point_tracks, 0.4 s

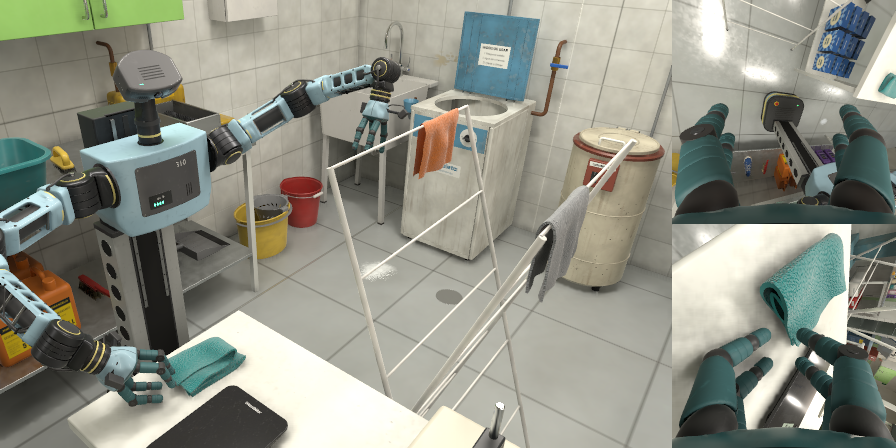R -352 325 1085, 68 49 54, 66 -74 -16, 25, tips 19 -21 131, 19 21 131, -19 21 131, -19 -21 131. L 97 -225 1565, -20 96 21, -40 11 -91, 112, tips 19 66 131, 19 -66 131, -19 -66 131, -19 66 131. Camera 1701, 2 -88 -48
0: (107.8, 362.1, 1.020)
1: (155.0, 390.7, 1.088)
2: (168.5, 375.3, 1.081)
3: (0.019, -0.021, 0.131)
4: (0.019, 0.021, 0.131)
5: (-0.019, 0.021, 0.131)
6: (-0.019, -0.021, 0.131)
10: (377.1, 105.1, 1.540)
11: (360.2, 145.8, 1.505)
12: (375.4, 146.6, 1.625)
13: (0.019, 0.066, 0.131)
14: (0.019, -0.066, 0.131)
15: (-0.019, -0.066, 0.131)
16: (-0.019, 0.066, 0.131)

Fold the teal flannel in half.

0: (124.4, 357.8, 1.031)
1: (168.3, 388.3, 1.098)
2: (182.5, 373.5, 1.091)
3: (0.018, -0.021, 0.131)
5: (-0.019, 0.021, 0.132)
6: (-0.019, -0.020, 0.132)
10: (377.2, 105.2, 1.540)
11: (360.2, 145.7, 1.505)
12: (375.5, 146.7, 1.625)
